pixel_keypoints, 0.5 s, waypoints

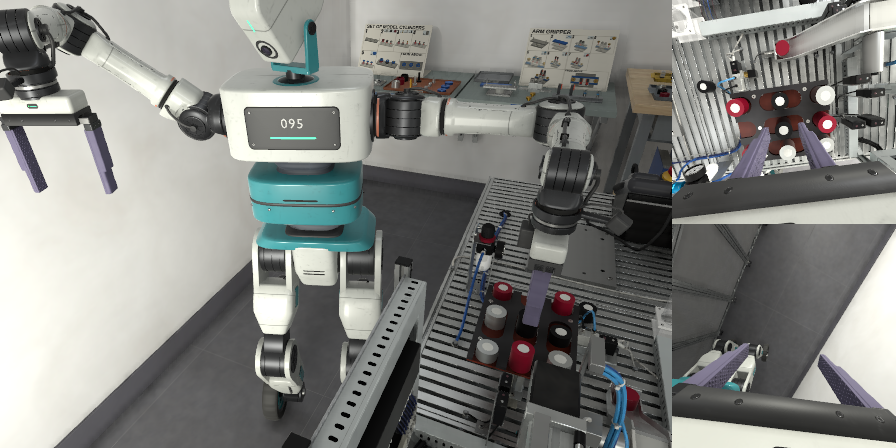R -473 -71 827, 4 85 52, -99 -3 12, 128. L 342 143 793, 4 85 52, -43 49 -76, 53. Base. Camera 716, -4 -85 -52

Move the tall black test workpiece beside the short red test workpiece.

R215344500 L703563527688656540692632511 B500500500
